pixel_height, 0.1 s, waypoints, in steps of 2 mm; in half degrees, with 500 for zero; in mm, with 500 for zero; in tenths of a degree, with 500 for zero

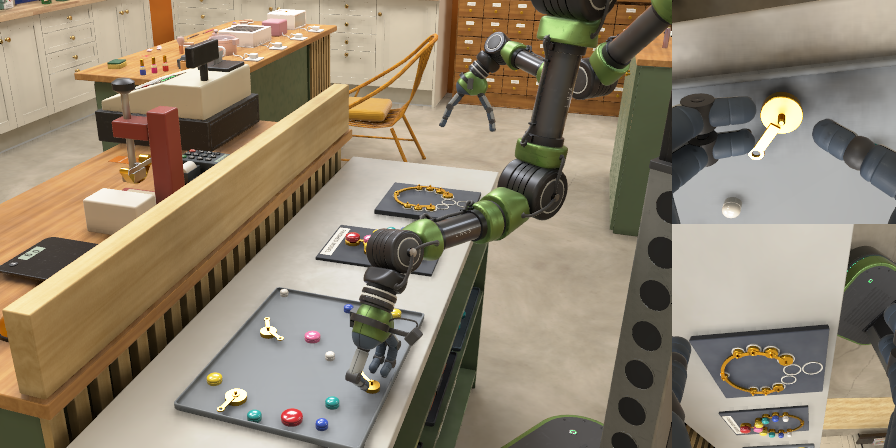R 390 615 2105, -8 97 -25, 95 0 -32, 126, tips 0 -75 146, 12 74 147, -12 74 147. L 61 766 1048, 0 100 0, -53 0 -85, 34, tips 0 26 129, 12 -25 130, -12 -25 130. Base. Camera 1608, 0 41 91, 100 0 0

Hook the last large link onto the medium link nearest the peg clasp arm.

R467123496500500500500 L370383418500498500501t500500500i500500500m500499500 B500500500
